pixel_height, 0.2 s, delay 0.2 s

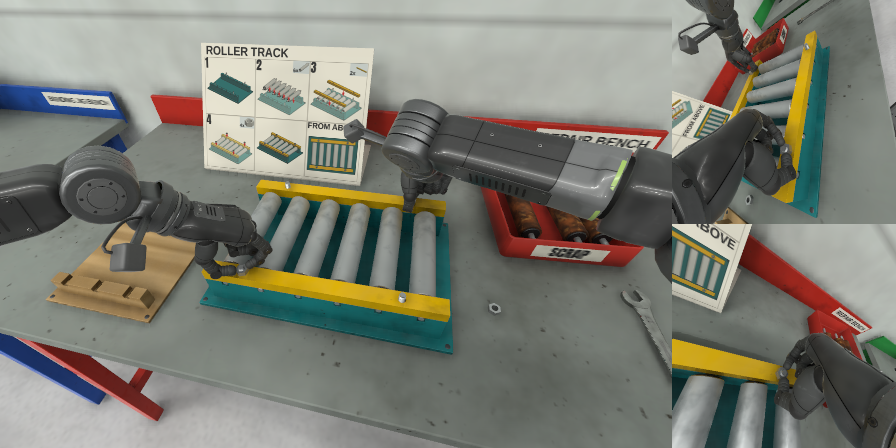R 136 398 458, -1 100 0, 52 0 85, 5, tips 15 33 106, 18 61 108, 7 45 63, -10 43 55, -22 42 51. L -160 397 304, 1 100 0, -92 1 -39, 6, tips 19 -32 106, 18 -60 108, 6 -45 63, -10 -43 56, -22 -41 51. Base. Camera 467, -2 70 71, 100 3 0

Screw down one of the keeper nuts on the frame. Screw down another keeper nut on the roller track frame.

R411203067500514499495t504505498i501494497m500500501r500500500l500500500 L242270068500514501494t499495498i502507496m500500500r500500500l500500500 B500500500
